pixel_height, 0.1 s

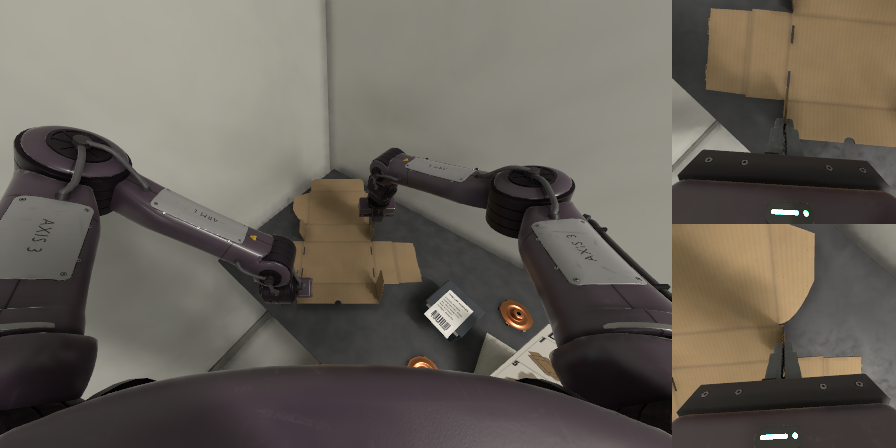R 131 637 494, 1 99 17, 100 -1 0, 2. L -118 640 245, -2 94 33, 100 2 1, 2. Base. Head 0 53. Camera 712, 0 80 60, 100 0 0

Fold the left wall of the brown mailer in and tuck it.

R372222080518499501499 L295279079472499499499 B500500500
